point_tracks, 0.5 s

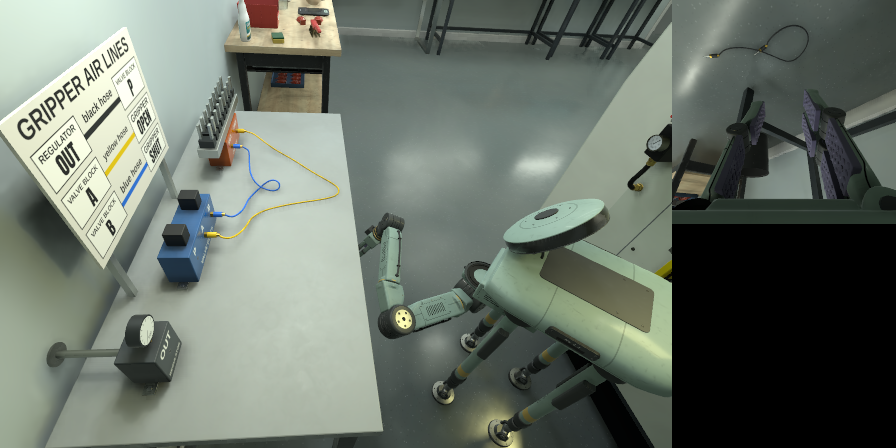R 118 104 1426, -38 43 82, -67 49 -56, 40. Base. Camera 1536, 6 -70 -71
0: (375.3, 235.9, 1.328)
1: (366.4, 243.4, 1.443)
2: (357.8, 250.7, 1.410)
base: (0.000, 0.000, 0.000)

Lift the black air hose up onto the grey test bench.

0: (357.6, 248.2, 1.415)
1: (351.6, 255.8, 1.529)
2: (342.0, 261.3, 1.497)
